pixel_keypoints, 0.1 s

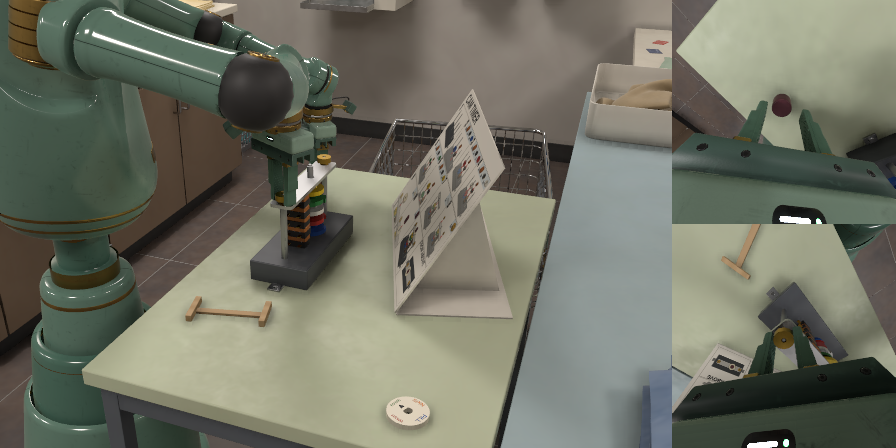R -89 -49 1232, -1 90 44, -67 -33 67, 25. L -40 -121 1636, 0 90 44, 36 41 -84, 46. Base. Camera 662, 0 -90 -44

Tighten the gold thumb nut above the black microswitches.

R445355500447460505445453495 L481342500 B500500500
